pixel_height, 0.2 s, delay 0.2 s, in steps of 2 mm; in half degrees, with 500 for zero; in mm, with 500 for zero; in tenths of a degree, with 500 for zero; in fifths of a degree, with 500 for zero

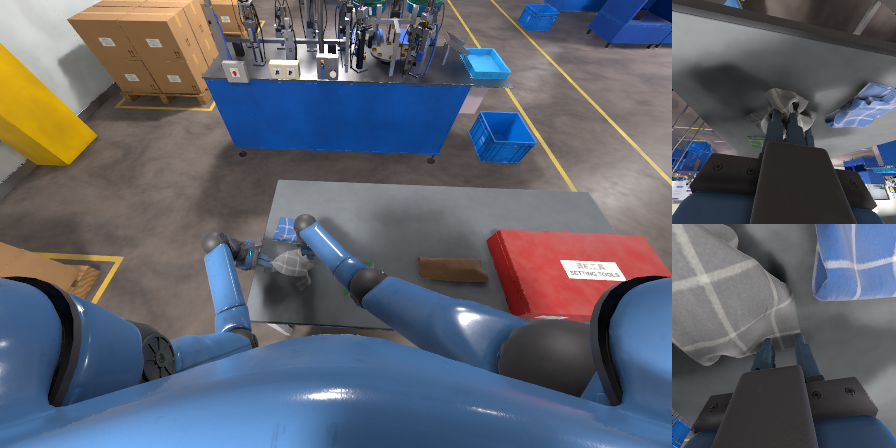R -103 862 395, 0 100 0, 4 0 100, 31. L -259 807 328, 50 86 6, 3 -9 100, 9. Base. Head 0 58. Camera 1682, 0 85 53, 100 0 0

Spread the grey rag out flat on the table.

R310252409 L267262438500500500498 B500500500
